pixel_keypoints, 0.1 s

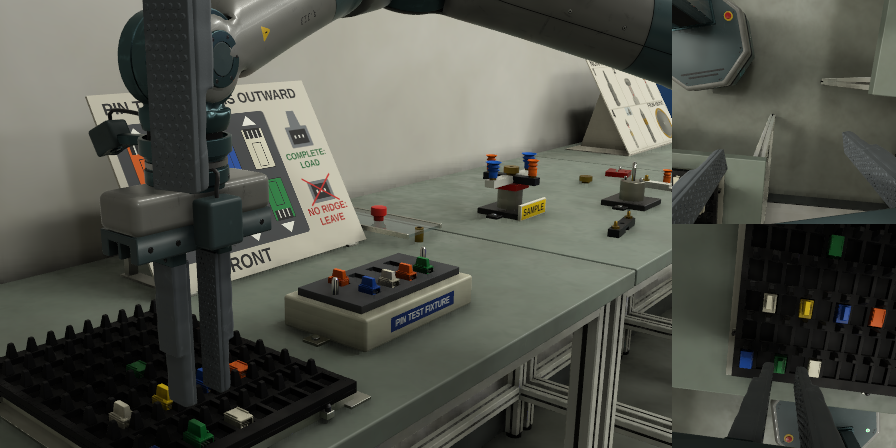R -111 128 642, 1 97 25, 67 -19 72, 23. L -102 -12 289, 0 97 24, -46 22 -86, 128. Base. Camera 344, 0 -97 -24

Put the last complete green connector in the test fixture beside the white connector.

R354546499340770498382744498 L196068504 B500500500
